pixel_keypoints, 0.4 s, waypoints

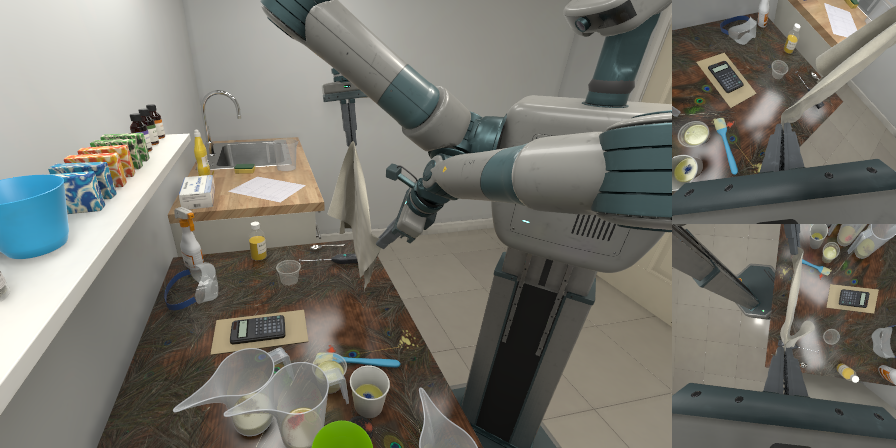R 45 -240 1018, 12 93 34, -98 16 -10, 3. L 114 42 844, -34 49 80, 36 -71 60, 3. Camera 1508, 0 -89 -46

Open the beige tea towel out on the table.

R510312500519375501510377500 L571486500547517503545532498
